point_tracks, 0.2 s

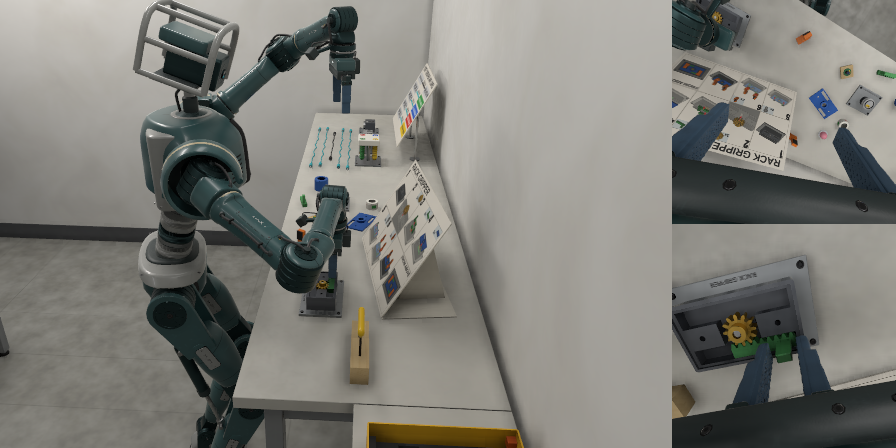R -9 121 1507, -2 89 45, 4 -45 89, 26. L 14 -320 1510, -1 89 45, -19 -45 87, 107. Base. Camera 851, 2 -89 -45
0: (332.6, 228.4, 1.453)
1: (331.3, 273.5, 1.487)
2: (332.2, 264.4, 1.528)
10: (341.1, 55.3, 1.456)
11: (335.6, 95.8, 1.566)
12: (345.3, 108.3, 1.455)
base: (0.000, 0.000, 0.000)

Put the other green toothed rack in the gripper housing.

0: (332.5, 223.8, 1.446)
1: (331.3, 269.1, 1.479)
2: (332.1, 260.2, 1.520)
10: (337.7, 64.9, 1.491)
11: (333.8, 105.8, 1.583)
12: (340.1, 114.5, 1.507)
